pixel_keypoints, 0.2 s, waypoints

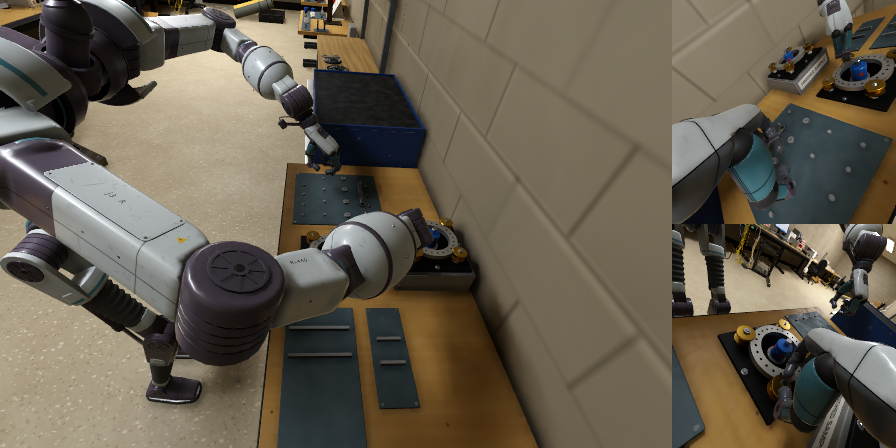R 64 116 934, -8 74 67, -54 -60 59, 6, tips 24 39 133, 26 77 136, 9 54 93. L -47 -185 1178, -8 74 67, -92 -31 23, 9, tips 24 -37 133, 27 -79 135, 8 -54 93. Base. Camera 1554, 8 -74 -66

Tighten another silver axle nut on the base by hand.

R526513503526562504516555499t500500500i500500500m500501500 L488376501483421499489422502t500501500i500500500m500500500 B500500500
